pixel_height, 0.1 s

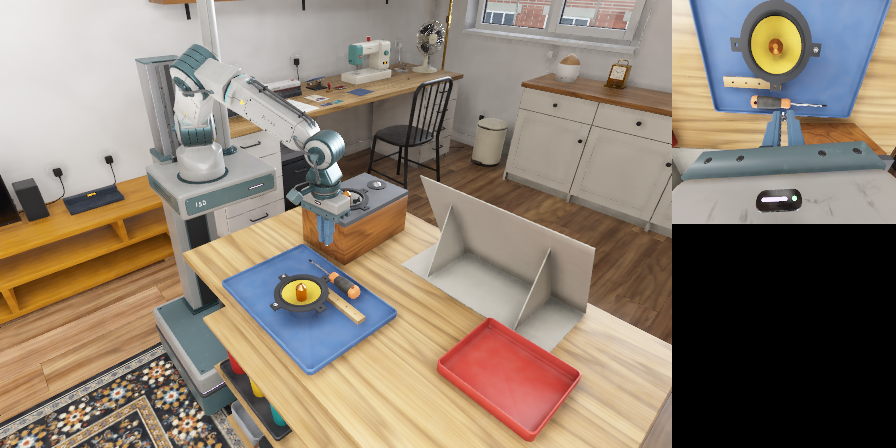R -25 554 824, 0 100 1, -76 -1 66, 8. Base. Camera 718, 0 53 85, 100 0 0

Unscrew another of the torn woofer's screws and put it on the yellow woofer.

R324249140499546500499 B500500500
